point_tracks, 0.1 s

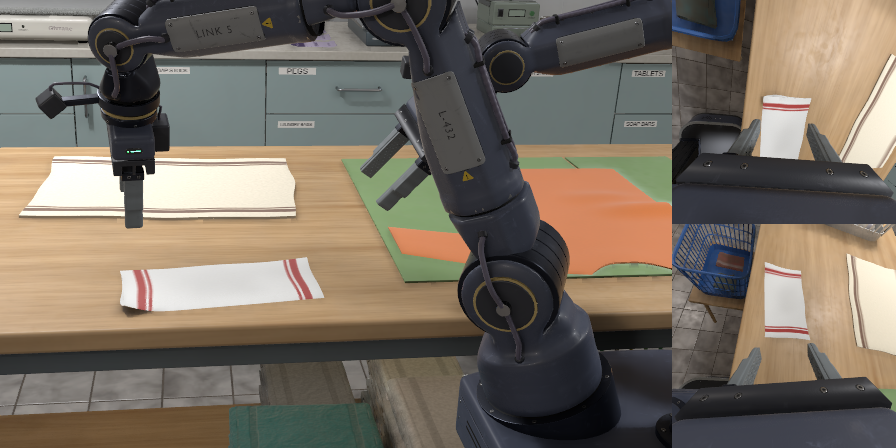R 57 -54 1217, -67 67 30, -25 -60 76, 66. L -252 -30 1133, -12 80 59, -26 -60 76, 66. Camera 1420, 4 -93 -36
0: (442.8, 118.1, 1.181)
1: (388.0, 201.2, 1.184)
2: (369.1, 164.4, 1.250)
10: (128.3, 114.1, 1.062)
11: (126.8, 178.9, 1.166)
12: (133.2, 219.6, 1.101)

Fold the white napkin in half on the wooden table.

done
